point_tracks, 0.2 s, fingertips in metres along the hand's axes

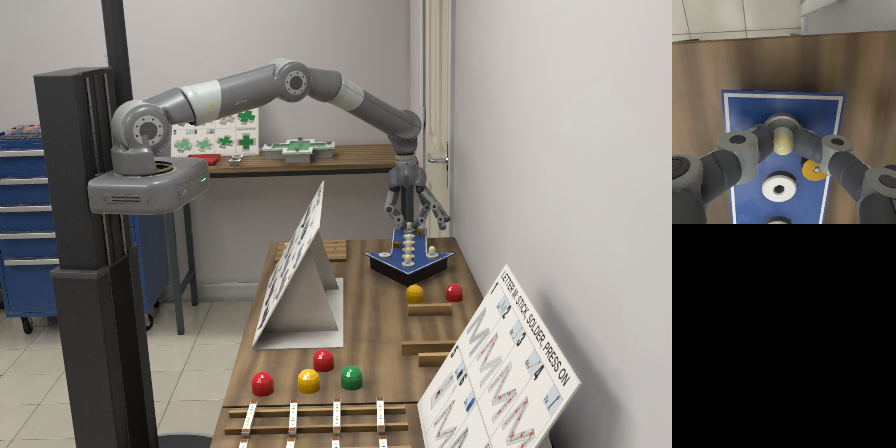R 215 -5 2253, 8 96 27, 99 -5 -13, 10, tips 0 -18 174, 30 108 171, 0 15 176, -30 94 176. Base. Camera 700, -3 -96 -28
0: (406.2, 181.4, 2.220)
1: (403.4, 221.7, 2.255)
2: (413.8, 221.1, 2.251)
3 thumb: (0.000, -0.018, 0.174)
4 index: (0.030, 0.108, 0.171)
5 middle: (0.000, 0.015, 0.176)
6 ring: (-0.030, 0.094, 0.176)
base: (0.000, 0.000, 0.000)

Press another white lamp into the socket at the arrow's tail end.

0: (406.1, 182.1, 2.221)
1: (405.0, 222.2, 2.256)
2: (411.9, 221.9, 2.253)
3 thumb: (0.000, -0.007, 0.171)
4 index: (0.030, 0.108, 0.170)
5 middle: (0.000, -0.002, 0.169)
